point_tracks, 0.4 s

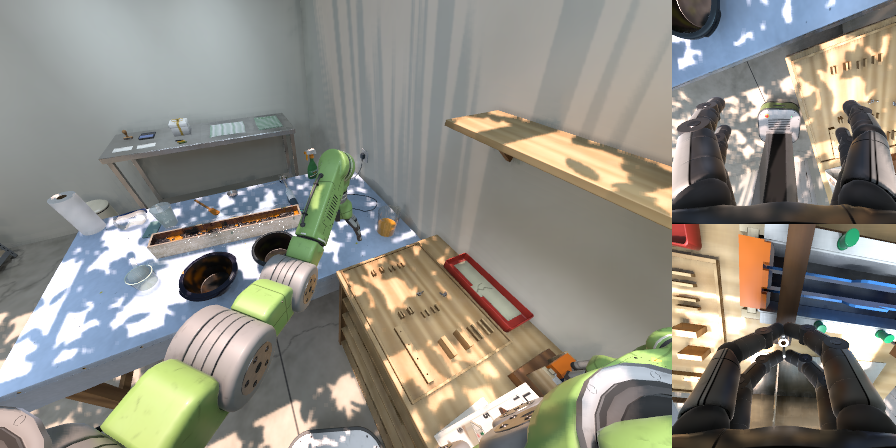R 589 404 539, 0 73 68, 56 57 -61, 0, tips 19 -7 146, 18 6 146, -18 7 147, -18 -8 146. L 2 36 747, 0 73 68, 100 -4 4, 126, tips 18 74 147, 18 -74 147, -18 -74 147, -18 74 147. Base. Camera 831, 0 -73 -68
0: (623.8, 378.3, 0.457)
1: (574.9, 386.9, 0.545)
2: (585.0, 395.4, 0.533)
3: (0.019, -0.007, 0.146)
4: (0.018, 0.006, 0.146)
5: (-0.018, 0.007, 0.147)
6: (-0.018, -0.008, 0.146)
10: (335.7, 205.5, 0.665)
11: (357.4, 232.9, 0.750)
12: (313.7, 234.6, 0.744)
13: (0.018, 0.074, 0.147)
14: (0.018, -0.074, 0.147)
15: (-0.018, -0.074, 0.147)
16: (-0.018, 0.074, 0.147)
base: (0.000, 0.000, 0.000)

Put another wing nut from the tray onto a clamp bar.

0: (621.9, 378.7, 0.460)
1: (573.6, 387.2, 0.548)
2: (583.6, 395.7, 0.536)
3: (0.018, -0.002, 0.143)
4: (0.018, 0.000, 0.144)
5: (-0.018, -0.005, 0.141)
6: (-0.017, 0.003, 0.141)
10: (335.7, 205.6, 0.665)
11: (357.5, 232.8, 0.750)
12: (313.7, 234.6, 0.744)
